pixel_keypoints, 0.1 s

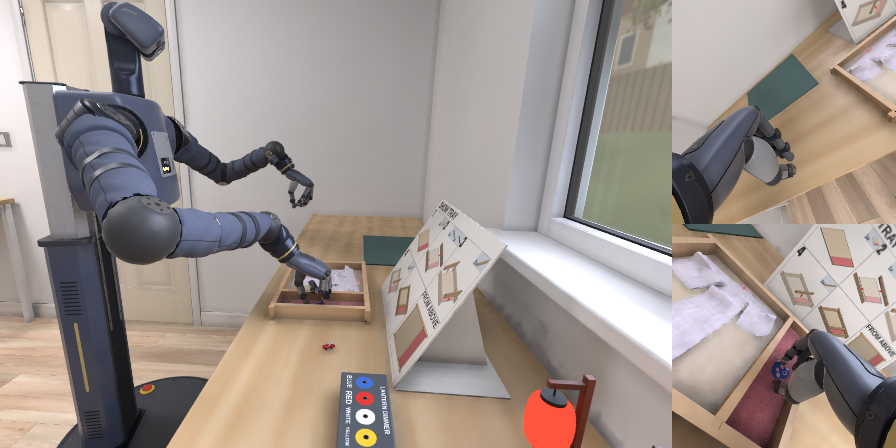R -51 187 831, 4 97 24, 99 -6 10, 14, tips 15 26 124, 15 67 125, 6 43 73, -10 41 63, -22 39 57. L -124 -69 1252, -2 97 24, -100 -3 6, 4, tips 9 -15 124, 18 -28 115, 5 -40 120, -13 -47 121, -28 -49 109. Base. Camera 408, 2 -97 -24

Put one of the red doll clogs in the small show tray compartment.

R476542500471612499487610500t500500500i500500500m500500500r500500503l500500502 L466423500461471500470471500t500501501i500500500m500500500r500500500l500499500
